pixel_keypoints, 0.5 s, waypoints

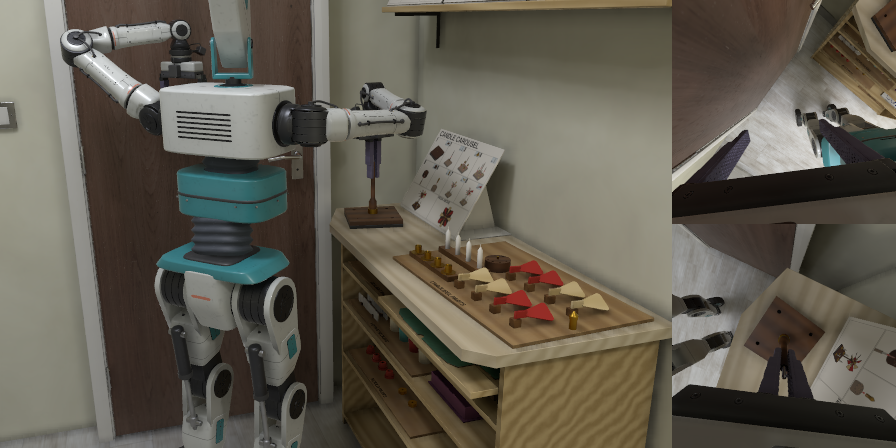R 119 -160 2210, 1 96 29, 84 -16 51, 12. L -470 -336 2150, 1 96 29, 89 12 -44, 128. Base. Camera 1492, -1 -96 -29

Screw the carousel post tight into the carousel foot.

R536369500533424506539424494 L347280500 B500500500
